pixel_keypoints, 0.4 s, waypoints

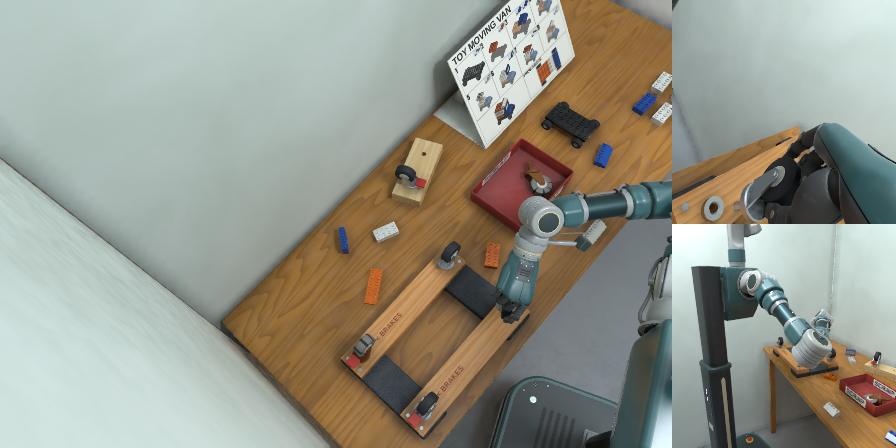R 380 178 1256, -14 54 83, -22 80 -56, 28, tips 13 21 124, 16 82 124, 6 46 63, -10 43 56, -22 41 51. Base. Camera 1413, -14 -42 -90

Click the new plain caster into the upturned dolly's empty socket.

R696582504674610500673630507t505538486i505453485m500500500r500500500l501499501 B500500500
